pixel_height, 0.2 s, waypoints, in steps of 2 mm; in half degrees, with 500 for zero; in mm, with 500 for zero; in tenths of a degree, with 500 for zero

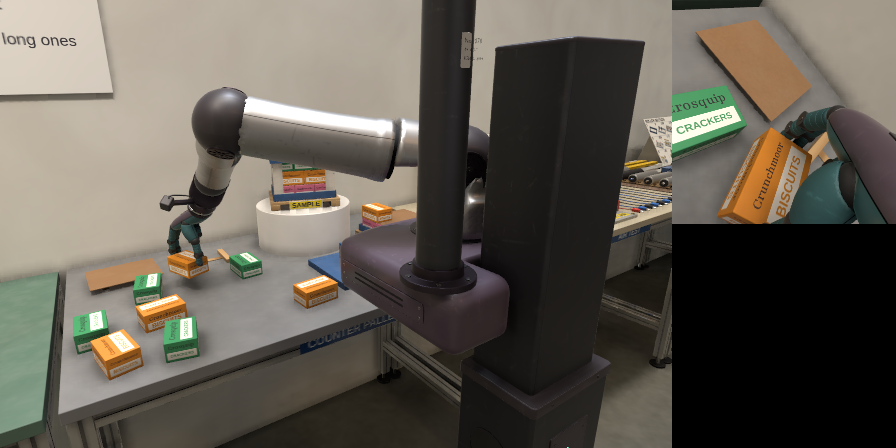R -384 376 989, -1 100 0, -80 -1 60, 82, tips 15 -1 125, 24 96 126, 6 97 125, -10 42 57, -22 42 52. Base. Camera 1275, -1 29 96, 100 3 0

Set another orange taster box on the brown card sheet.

R196239472500500500485t500512501i500494501m500494500r499501499l500501499 B500500500
